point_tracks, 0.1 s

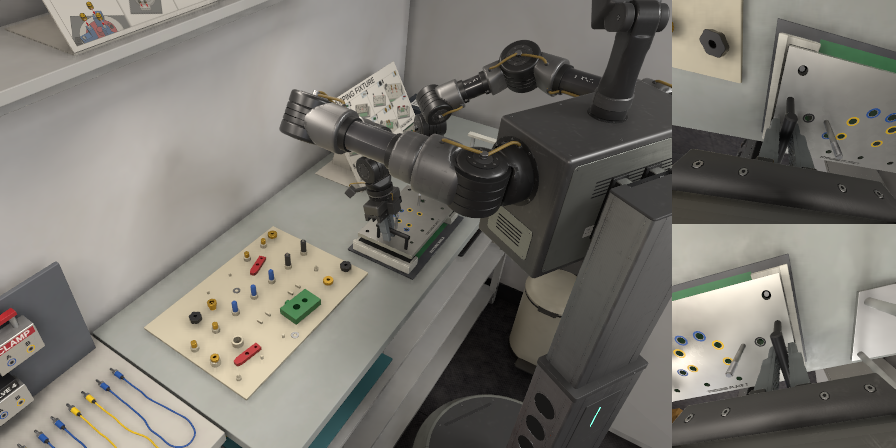R 285 -104 1630, 12 81 57, 57 -52 63, 13. L 143 28 1475, 22 84 50, 57 -52 63, 13. Base. Camera 1043, 0 -78 -63
0: (429.8, 152.2, 1.561)
1: (428.1, 190.7, 1.619)
2: (433.2, 185.3, 1.640)
10: (380.2, 194.9, 1.415)
11: (391.0, 230.2, 1.486)
12: (384.8, 236.7, 1.465)
base: (0.000, 0.000, 0.000)

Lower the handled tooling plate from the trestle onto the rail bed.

0: (429.9, 152.3, 1.560)
1: (429.1, 189.7, 1.622)
2: (432.2, 186.5, 1.635)
10: (380.4, 195.0, 1.414)
11: (390.1, 231.4, 1.481)
12: (386.2, 235.5, 1.468)
